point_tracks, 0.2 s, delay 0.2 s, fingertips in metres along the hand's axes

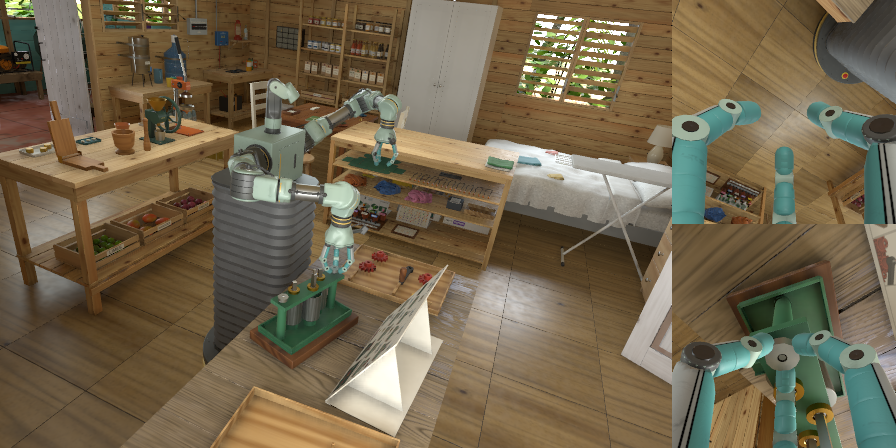R 0 134 1397, -10 90 43, 2 43 -90, 22, tips 0 -18 146, 14 8 146, -18 12 146. L 197 -270 1949, -11 90 43, -73 22 -65, 46, tips 0 31 146, 27 -15 147, -27 -15 147. Base. Camera 910, 10 -90 -43
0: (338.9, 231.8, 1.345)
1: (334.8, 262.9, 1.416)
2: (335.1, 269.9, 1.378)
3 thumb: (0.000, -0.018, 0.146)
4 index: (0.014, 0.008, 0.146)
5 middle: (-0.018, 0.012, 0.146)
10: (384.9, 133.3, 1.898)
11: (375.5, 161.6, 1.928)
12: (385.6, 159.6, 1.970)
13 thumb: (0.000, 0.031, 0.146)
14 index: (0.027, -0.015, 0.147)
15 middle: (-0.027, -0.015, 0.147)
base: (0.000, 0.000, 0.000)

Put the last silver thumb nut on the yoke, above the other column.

0: (338.1, 233.1, 1.343)
1: (337.8, 266.8, 1.401)
2: (330.4, 268.4, 1.388)
3 thumb: (0.000, -0.003, 0.138)
4 index: (-0.008, 0.002, 0.135)
5 middle: (0.004, -0.003, 0.132)
10: (384.9, 133.3, 1.897)
11: (375.5, 161.6, 1.927)
12: (385.6, 159.5, 1.970)
14 index: (0.027, -0.016, 0.146)
